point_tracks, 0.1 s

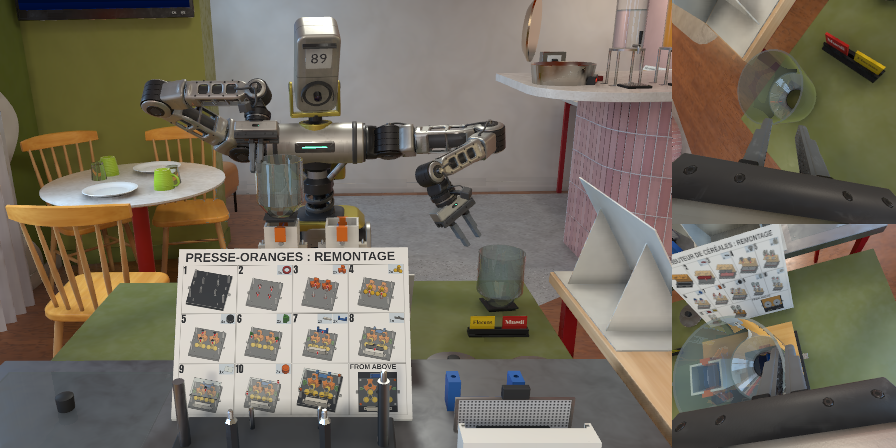R -206 -145 1585, 0 97 -23, -100 1 4, 5. L 363 36 1658, 56 80 21, -76 60 -24, 31. Base. Camera 762, -2 -95 -31
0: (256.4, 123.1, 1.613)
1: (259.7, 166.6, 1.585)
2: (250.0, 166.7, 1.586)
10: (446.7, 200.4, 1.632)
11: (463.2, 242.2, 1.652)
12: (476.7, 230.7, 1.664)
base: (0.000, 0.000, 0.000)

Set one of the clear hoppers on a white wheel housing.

0: (256.3, 122.8, 1.613)
1: (258.7, 166.3, 1.585)
2: (250.9, 166.4, 1.586)
10: (459.3, 197.6, 1.632)
11: (471.3, 241.9, 1.640)
12: (487.8, 232.9, 1.644)
